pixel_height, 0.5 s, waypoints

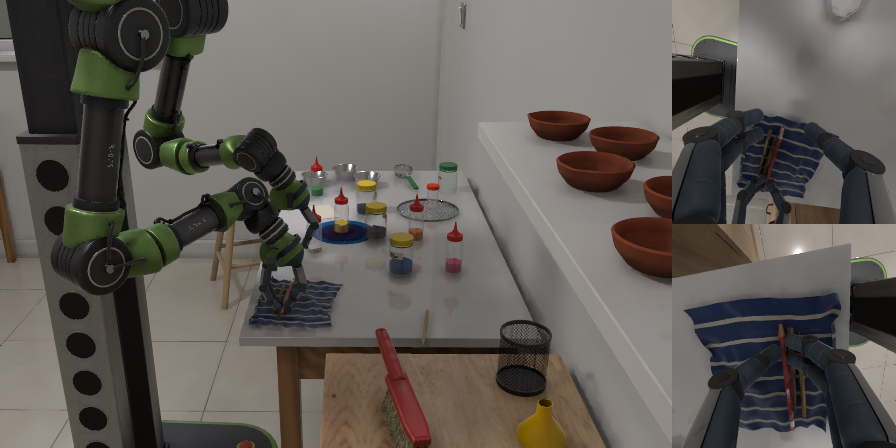R -118 700 1311, 0 100 -6, -100 0 10, 3, tips 0 -10 146, 12 9 148, -12 9 147. L -110 641 1489, 0 100 0, 100 0 9, 44, tips 0 31 145, 12 -30 146, -12 -30 146. Base. Camera 728, 0 37 93, 100 1 0

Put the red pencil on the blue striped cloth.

R282302025500500500497t500507497i500494497m500494498 L290242086500500500501t500500500i500500500m500500500 B500500500
